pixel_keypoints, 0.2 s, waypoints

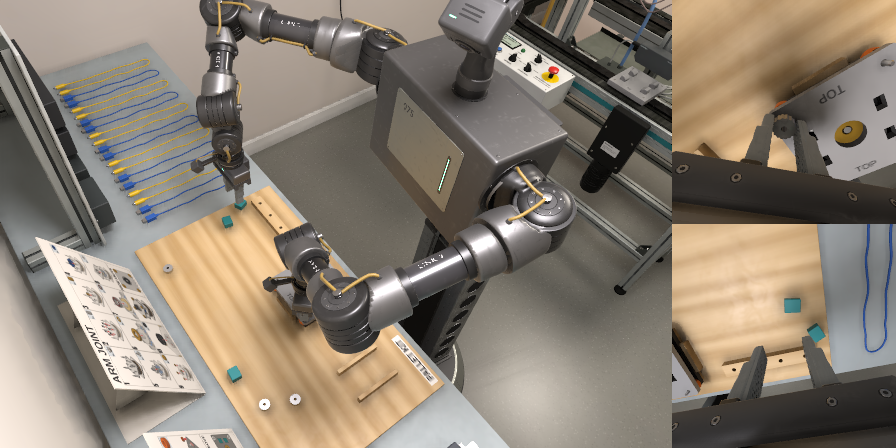R -272 -83 1434, -7 61 79, -61 -65 45, 42. L -75 213 1317, -7 61 79, 13 -78 62, 24. Base. Camera 1250, 7 -62 -79

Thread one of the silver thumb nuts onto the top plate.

R394405500404463500392442500 L470592503469624498468635509 B500500500
